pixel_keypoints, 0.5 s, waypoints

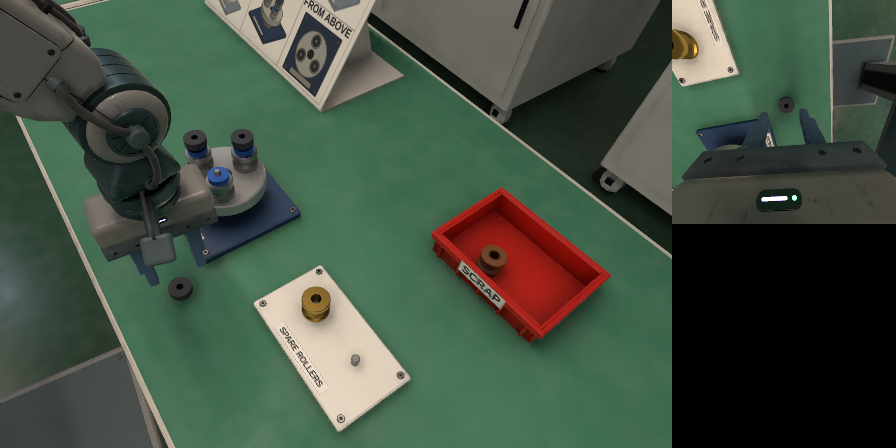R -185 46 545, -5 61 79, -87 36 -33, 44. Base. Camera 528, 5 -61 -79

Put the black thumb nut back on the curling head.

R319503571368578556320607562 B500500500
